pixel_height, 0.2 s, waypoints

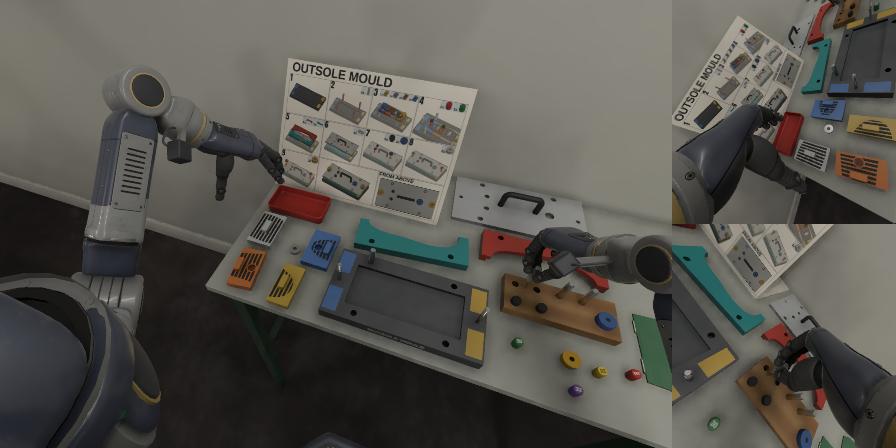R 362 517 314, 0 100 0, -5 0 100, 3, tips 15 40 125, 24 57 125, 6 58 125, -10 41 57, -21 41 52. L -165 444 464, 0 100 0, -90 0 -43, 96, tips 15 12 123, 21 -106 124, 4 -106 125, -13 -107 122, -28 -104 102. Base. Camera 607, 0 77 64, 100 0 0

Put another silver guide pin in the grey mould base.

R465278103500500500497t501512496i498494498m500494498r500501499l500501499 L249185163500500500500 B500501500
